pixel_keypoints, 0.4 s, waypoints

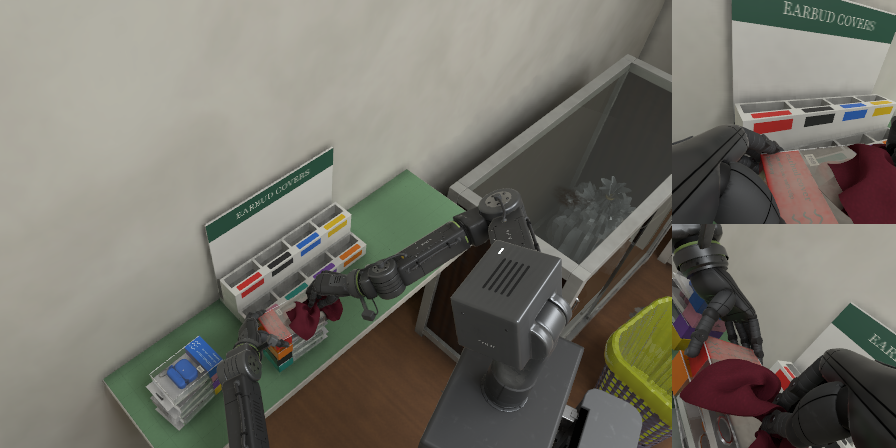R -50 186 1432, -41 56 72, -89 -42 -18, 0, tips 17 34 105, 18 46 107, 4 42 106, -9 33 99, -24 40 92. L -145 244 1416, 57 10 82, 60 63 -50, 81, tips 14 10 103, 19 -89 104, 3 -87 105, -10 -87 102, -23 -82 89. Base. Camera 2207, 3 -65 -76

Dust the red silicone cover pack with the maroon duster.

R470582500455622500447617500t503542472i497471484m500487492r500500500 L401658502448676503427635500t497480503i498513503m500508501r500507501l500499500 B500500500
